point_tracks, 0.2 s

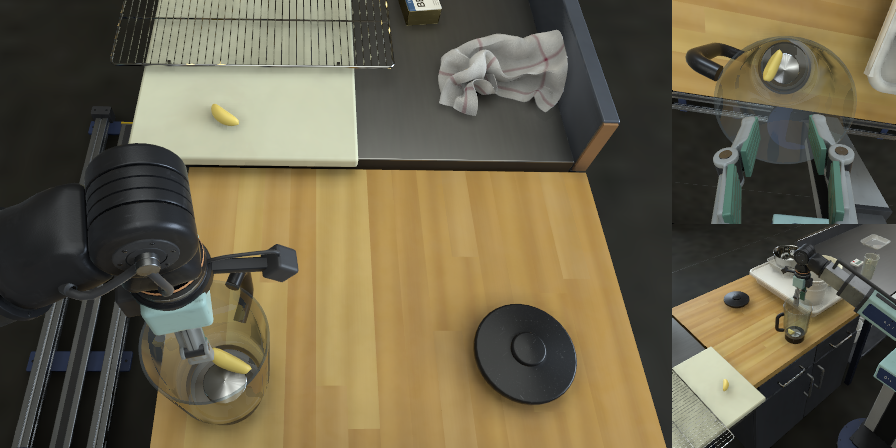R -144 106 582, -5 50 86, 22 85 -48, 44. Base. Camera 792, 5 -50 -86
0: (172.2, 277.2, 0.478)
1: (192.6, 298.1, 0.597)
2: (199.0, 355.8, 0.566)
base: (0.000, 0.000, 0.000)

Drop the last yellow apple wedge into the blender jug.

0: (172.2, 277.1, 0.478)
1: (192.6, 298.0, 0.597)
2: (199.0, 355.7, 0.566)
